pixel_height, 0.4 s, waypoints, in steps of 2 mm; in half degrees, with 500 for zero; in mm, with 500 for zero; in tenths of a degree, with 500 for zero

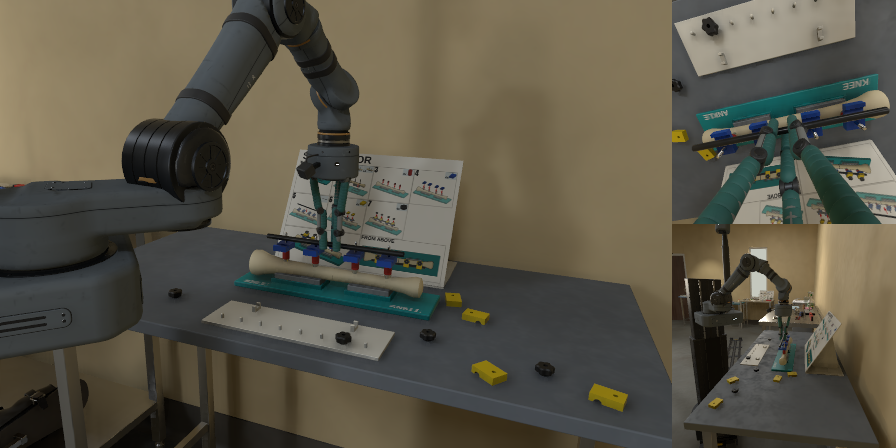R -3 305 999, 0 100 0, -99 0 -14, 17. Base. Camera 1273, 1 26 97, 100 -2 0

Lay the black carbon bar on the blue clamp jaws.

R330246480500499500492 B500500500
